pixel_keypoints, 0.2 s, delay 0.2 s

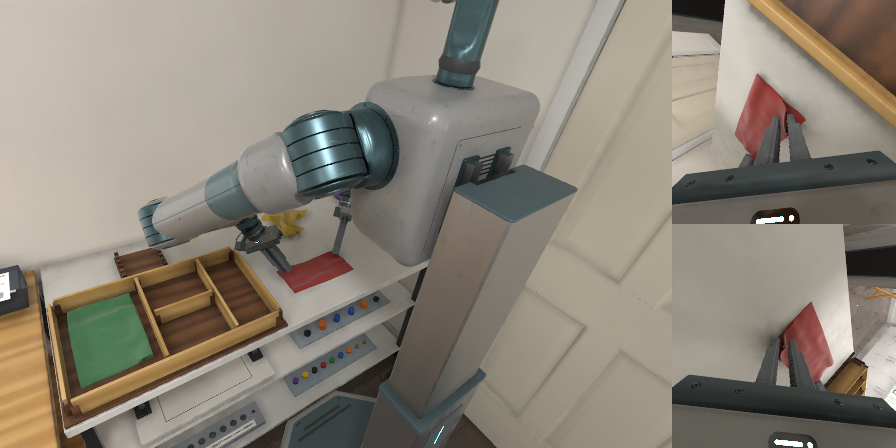R -1 99 1363, -27 96 -1, -1 -1 -100, 16. L -172 151 1247, 47 72 51, -87 30 38, 13. Base. Camera 855, 12 -82 -56

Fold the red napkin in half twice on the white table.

R507492498498538493499538501 L429527500444566500455561497 B500500500
